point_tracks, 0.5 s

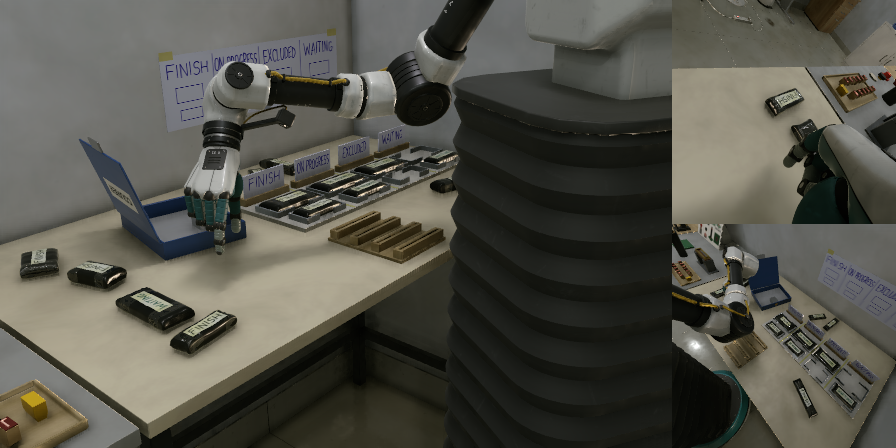R -172 18 1081, 4 93 36, -15 36 -92, 48, tips 15 4 124, 16 89 125, 6 44 74, -10 40 66, -22 40 59. Base. Camera 476, -3 -93 -37
0: (219.3, 161.5, 1.038)
1: (233.0, 226.4, 1.112)
2: (220.2, 242.6, 1.050)
3: (0.015, 0.004, 0.124)
4: (0.016, 0.089, 0.125)
5: (0.006, 0.044, 0.074)
6: (-0.010, 0.040, 0.066)
7: (-0.022, 0.040, 0.059)
base: (0.000, 0.000, 0.000)

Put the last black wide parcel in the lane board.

0: (174.1, 178.7, 0.969)
1: (198.2, 247.2, 1.041)
2: (169.0, 264.4, 0.986)
7: (-0.021, 0.040, 0.059)
